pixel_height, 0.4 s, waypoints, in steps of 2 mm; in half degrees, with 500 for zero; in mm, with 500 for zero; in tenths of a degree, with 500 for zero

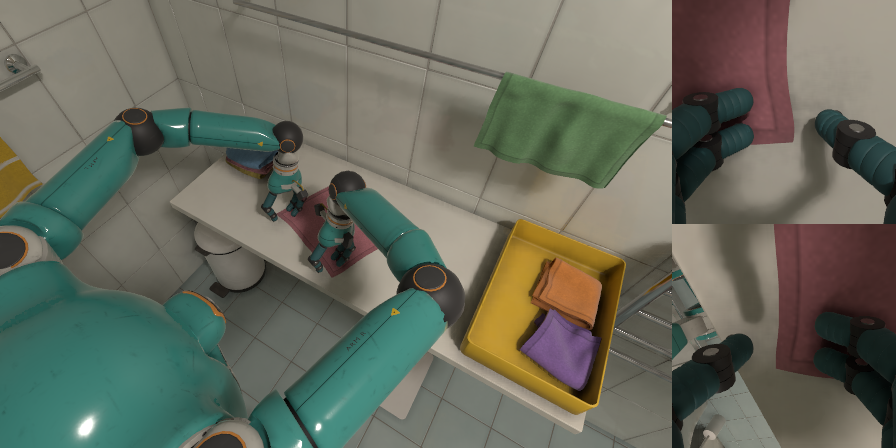R -35 785 485, -19 97 -13, 77 23 59, 35, tips 0 -27 145, 12 26 147, -12 25 146. L -159 786 643, -16 98 -12, -78 -20 -60, 36, tips 0 27 146, 12 -26 147, -12 -26 146. Base. Camera 1667, -2 79 61, 100 2 0

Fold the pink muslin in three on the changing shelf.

R328262441500500500499t500500500i500500500m500500500 L282213440500500500499t500500500i500500500m500500500 B500500500
